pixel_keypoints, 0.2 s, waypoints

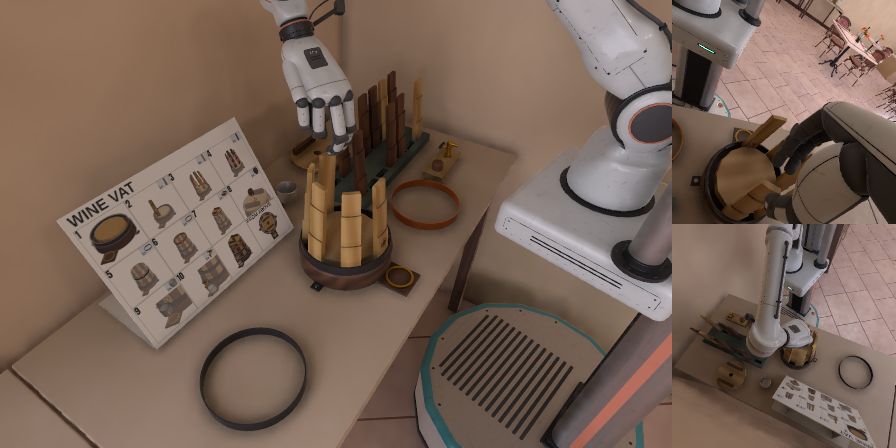R -14 -176 911, 0 71 70, 49 61 -62, 36, tips 21 38 177, 33 95 178, 9 95 178, -14 57 94, -30 56 84. Camera 1533, 0 -73 -68

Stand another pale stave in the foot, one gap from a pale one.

R495283508489353510502376505t500500500i500500500m500500500l500500500
